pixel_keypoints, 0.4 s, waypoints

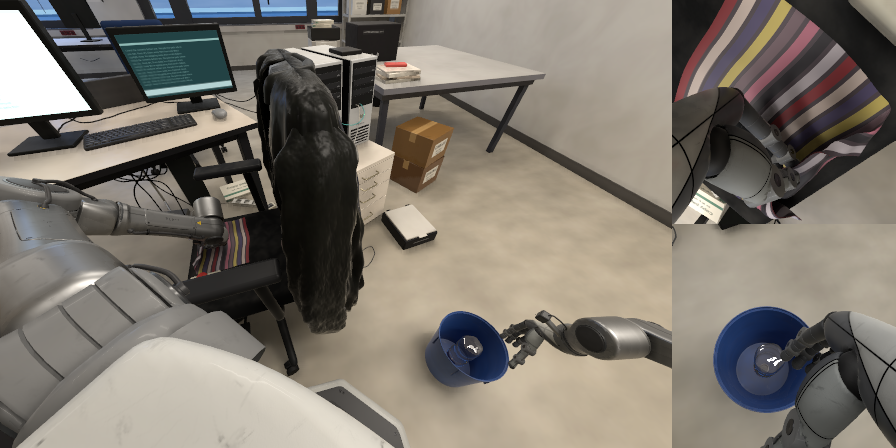R 490 352 633, -46 76 46, 53 -18 83, 91, tips 10 -3 134, 25 105 136, 7 105 136, -11 105 132. L -508 79 861, -84 32 44, -54 -35 -77, 0, tips 18 -44 133, 25 -54 136, 7 -54 135, -11 -51 131. Camera 1177, 0 -70 -72

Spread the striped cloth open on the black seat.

R708648501673702507669667495t500500500i500500500m500500500r500500500 L399513518374524505378527505t501487495i497512495m499504498r500499500
